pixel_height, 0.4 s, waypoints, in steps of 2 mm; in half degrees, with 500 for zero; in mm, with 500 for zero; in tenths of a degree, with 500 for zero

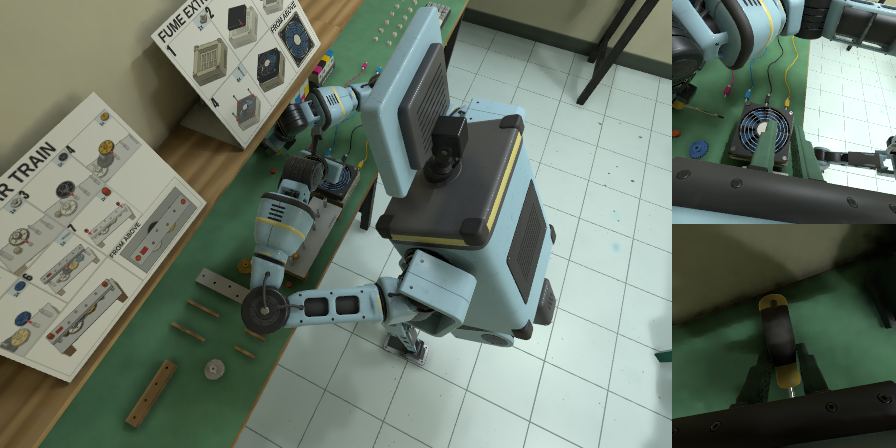R -209 1057 869, -41 88 24, 52 1 85, 30. L -8 881 676, 32 67 67, 90 0 -44, 18. Base. Camera 1892, 0 88 48, 100 0 0

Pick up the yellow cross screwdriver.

R272146419500500500470 L332161505500501500500 B500500500
